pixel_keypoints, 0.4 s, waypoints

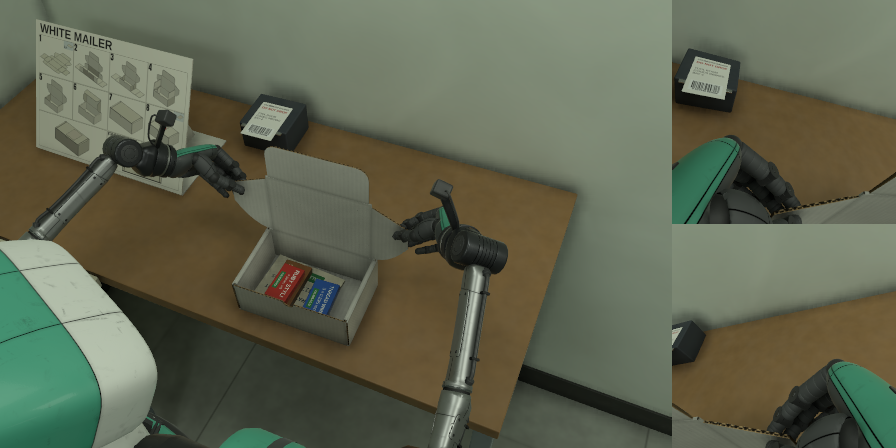R 115 15 1182, -72 18 67, 53 -47 70, 0, tips 15 37 124, 21 50 124, 4 54 125, -12 57 122, -28 52 109. L -179 -71 1274, 77 62 18, -26 56 -79, 0, tips 15 -39 124, 21 -52 124, 4 -55 125, -12 -58 122, -27 -51 109. Base. Camera 1094, -6 -65 -76

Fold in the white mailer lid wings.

R611512477556525493564518491t501512496i500496498m500497499r500498499l500500500 L345401476400458490402447494t501489496i499505498m501506498r500503499l500500500 B500500500
